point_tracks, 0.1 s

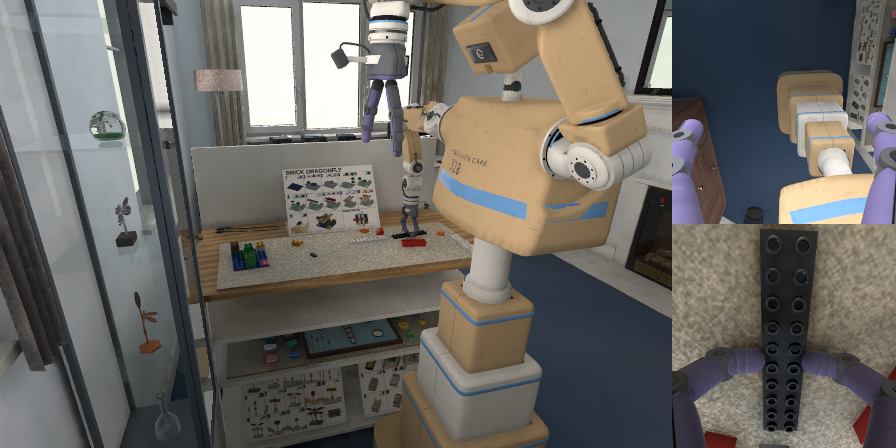R 317 49 1649, 1 93 36, 34 33 -88, 26, tips 0 -22 130, 0 20 130. L 74 -140 641, -4 94 34, -24 -34 91, 126, tips 0 75 146, 0 -74 147. Base. Camera 641, -1 -94 -35
0: (409.9, 208.1, 1.606)
1: (405.5, 232.5, 1.669)
2: (410.9, 236.3, 1.629)
3: (0.000, -0.022, 0.130)
4: (0.000, 0.020, 0.130)
10: (384.9, 62.4, 0.600)
11: (365.6, 134.0, 0.707)
12: (395.7, 146.6, 0.574)
13: (0.000, 0.075, 0.146)
14: (0.000, -0.074, 0.147)
base: (0.000, 0.000, 0.000)

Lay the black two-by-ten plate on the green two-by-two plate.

0: (409.9, 207.1, 1.604)
1: (406.4, 232.2, 1.660)
2: (410.0, 234.7, 1.633)
3: (0.000, -0.019, 0.129)
4: (0.000, 0.017, 0.129)
10: (384.8, 62.3, 0.600)
11: (365.5, 134.0, 0.708)
12: (395.7, 146.5, 0.575)
